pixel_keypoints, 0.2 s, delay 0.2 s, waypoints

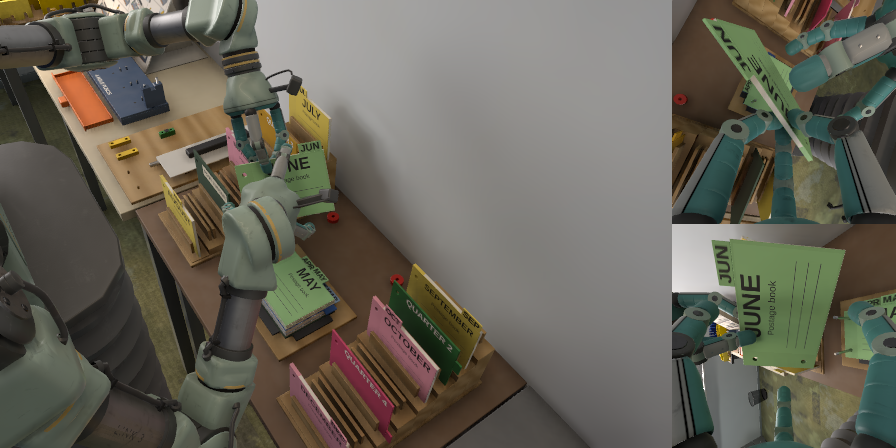R -99 -45 892, -2 -25 97, -26 94 23, 137, tips 0 -77 146, 66 38 147, -66 38 147. L -115 -100 922, 21 94 26, 3 26 -96, 0, tips 0 12 146, 5 -4 145, -5 -4 145. Base. Camera 870, 5 -68 -73

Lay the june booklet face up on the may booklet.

R431474533450380529427518529t500499500i500500500m500500500 L412301500429412486432405514t500476485i472517474m528517474 B500500500
